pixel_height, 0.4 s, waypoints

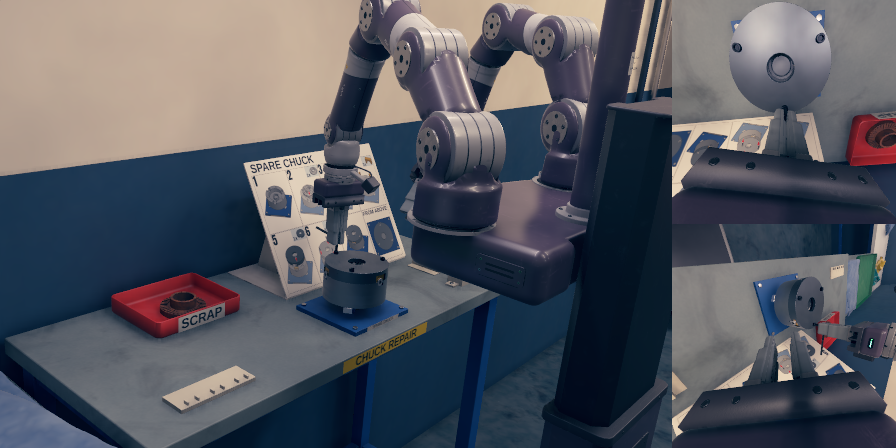R 193 435 1483, -47 71 -53, -48 -71 -52, 21. L 33 473 1392, 0 100 -1, -85 0 -53, 4. Base. Camera 616, 2 30 95, 100 -7 0

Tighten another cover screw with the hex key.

R409212181 L335237142501531500496 B500500500
